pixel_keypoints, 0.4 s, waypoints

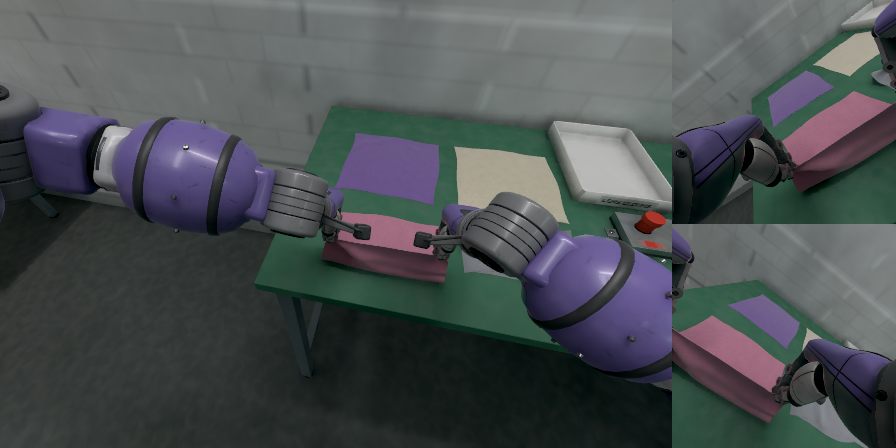R 189 49 541, 1 62 78, 20 -77 61, 0, tips 16 43 125, 24 48 125, 7 49 126, -10 43 56. L -11 19 567, 0 62 78, -20 77 -61, 0, tips 17 -42 124, 24 -48 125, 6 -47 125, -10 -43 55. Base. Head 12 50. Camera 539, 0 -64 -77

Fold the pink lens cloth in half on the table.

R624440565605520546605504552t506545472i492478488m496476483r500499500 L498417566496494550498483550t506457472i492522488m496520485r500501501
